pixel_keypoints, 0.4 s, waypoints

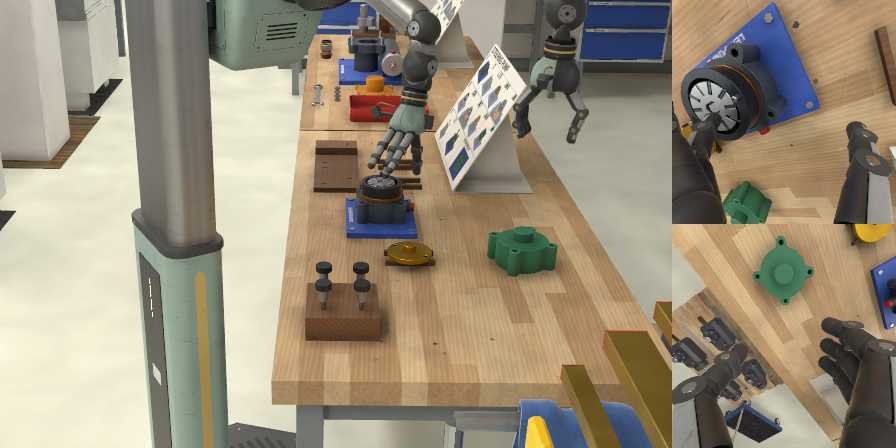R 413 -181 1753, -5 92 39, -90 -21 38, 75, tips 0 -47 145, 23 45 146, 0 45 147, -23 45 147. L 147 -121 2008, -15 97 20, 52 -9 85, 126, tips 0 76 144, 23 -103 129, 0 -73 147, -23 -102 129. Base. Camera 806, 1 -91 -41

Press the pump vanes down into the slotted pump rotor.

R717270499731366500686354499t500500500i500501500m500500500r500501500 L572330497578407496549411499t500499500i500500500m500499500r500500500 B500499500
